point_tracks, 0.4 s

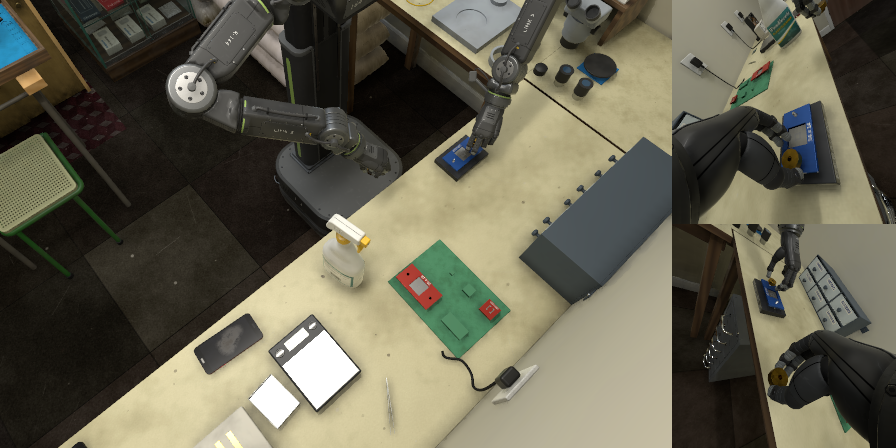R 90 -135 1166, 0 43 90, 100 5 -2, 18, tips 13 23 104, 19 54 105, 5 53 105, -9 36 47, -18 35 43. L 365 -216 1244, -1 44 90, 39 -83 41, 38, tips 13 -14 104, 20 -64 106, 5 -65 105, -8 -34 55, -18 -33 50. Base. Camera 1903, 0 -43 -90
0: (375.2, 140.4, 1.057)
1: (363.7, 168.3, 1.166)
2: (379.1, 169.1, 1.165)
3: (0.013, 0.023, 0.104)
4: (0.019, 0.054, 0.105)
5: (0.005, 0.053, 0.105)
6: (-0.009, 0.036, 0.047)
7: (-0.018, 0.035, 0.043)
10: (486.3, 111.7, 1.137)
11: (475.7, 133.2, 1.256)
12: (469.9, 149.7, 1.232)
13: (0.013, -0.014, 0.104)
14: (0.020, -0.064, 0.106)
15: (0.005, -0.065, 0.105)
16: (-0.008, -0.034, 0.055)
17: (-0.018, -0.033, 0.050)
base: (0.000, 0.000, 0.000)

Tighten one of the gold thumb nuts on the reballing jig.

0: (375.3, 140.2, 1.057)
1: (366.8, 168.3, 1.166)
2: (376.3, 168.8, 1.165)
3: (0.013, 0.035, 0.101)
4: (0.018, 0.047, 0.103)
5: (0.005, 0.048, 0.103)
7: (-0.018, 0.034, 0.044)
10: (486.7, 111.9, 1.138)
11: (467.5, 132.9, 1.258)
12: (479.6, 149.1, 1.236)
16: (-0.009, -0.034, 0.055)
